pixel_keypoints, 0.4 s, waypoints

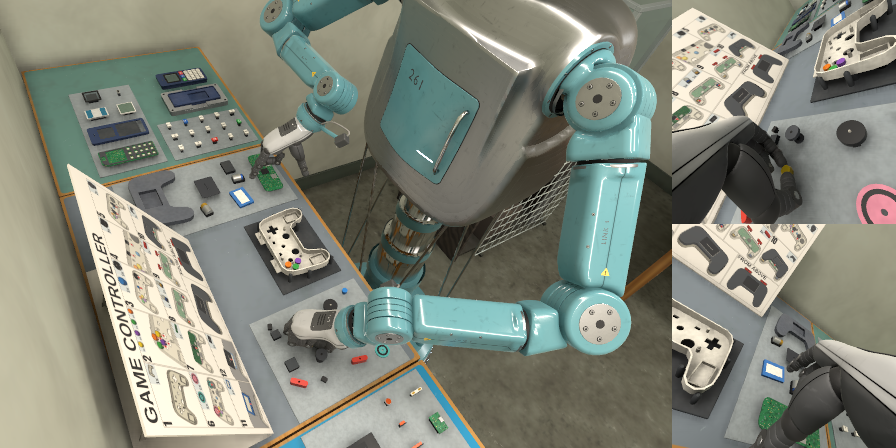R -127 -113 979, -15 64 75, -96 8 -26, 72, tips 15 -12 123, 15 105 124, 6 44 74. L -48 221 801, -15 64 75, 97 26 -3, 3, tips 18 -33 106, 18 -58 108, 7 -43 72. Base. Camera 756, 15 -64 -76

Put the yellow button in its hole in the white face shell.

Rt500500500i500500500m500500500 L480629496478680496469676496t500498500i500502500m500500500 B500500500
